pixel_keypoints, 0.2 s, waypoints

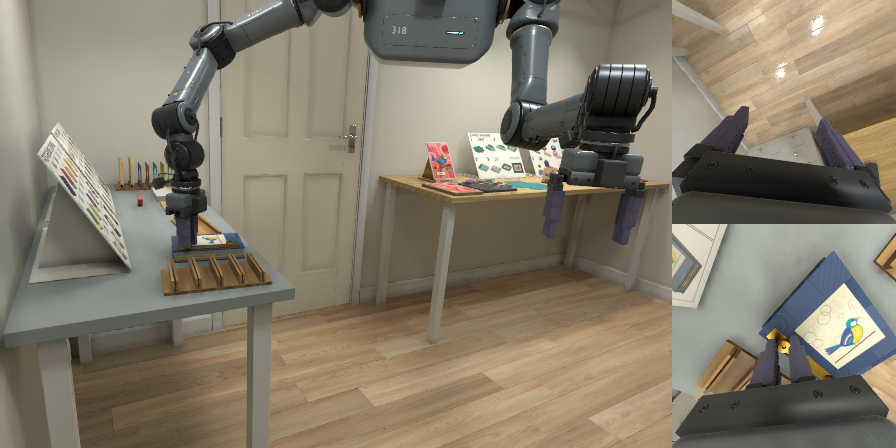R -360 41 1071, -6 96 27, 27 -24 93, 18. L 383 12 677, -6 96 27, 99 9 -9, 94. Base. Camera 397, 6 -96 -27

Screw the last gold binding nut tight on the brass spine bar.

R350454501348527510355525491 L763393500 B500500500
